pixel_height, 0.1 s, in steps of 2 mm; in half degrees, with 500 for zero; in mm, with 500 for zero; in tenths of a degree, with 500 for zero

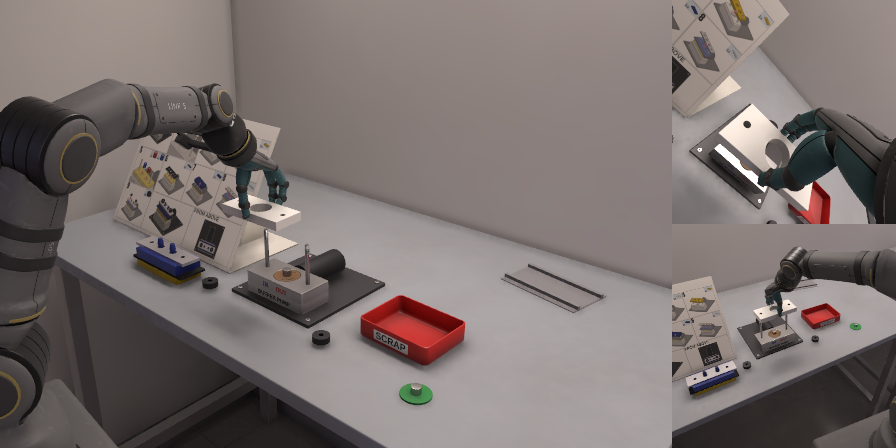R -128 417 1081, 0 100 0, 67 -1 75, 51, tips 13 8 105, 20 72 105, 5 72 105. Base. Camera 1459, 0 38 92, 100 0 0

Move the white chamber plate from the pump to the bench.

R242237497500500500485t506552477i497464490m499479495 B500500500
